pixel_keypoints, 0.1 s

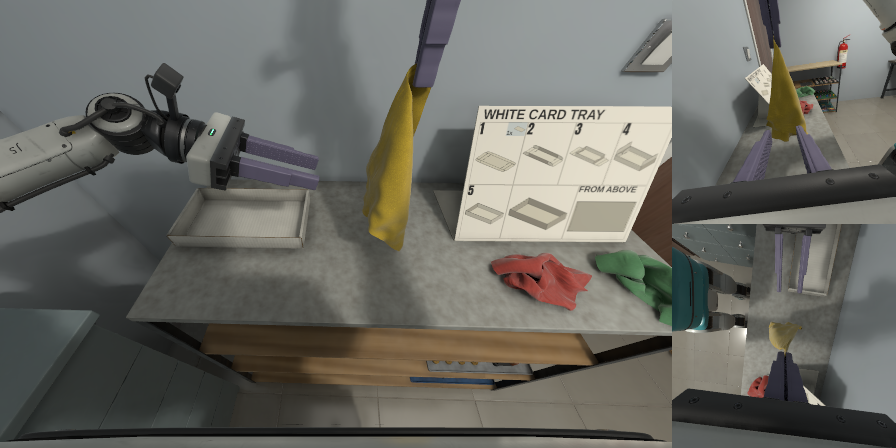R 110 -187 287, 0 66 75, 2 -75 66, 2. L -43 -90 392, 94 17 30, 7 75 -66, 45. Base. Head 0 49. Camera 1355, 0 -66 -75

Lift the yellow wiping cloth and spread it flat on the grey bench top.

R627093500588279505584272495 L399392500474438500474404500 B500500500 E501500
